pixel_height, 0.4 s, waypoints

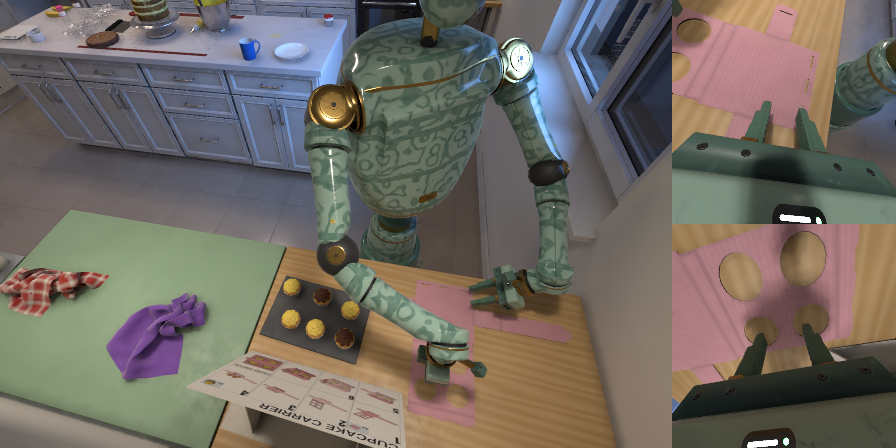R 203 898 227, 0 100 1, -23 1 -97, 50. L 366 894 424, -70 70 10, 14 0 99, 36. Base. Camera 940, -3 79 62, 100 4 0

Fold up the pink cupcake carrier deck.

R426371014500500500500 L470298022500500499500 B500500500
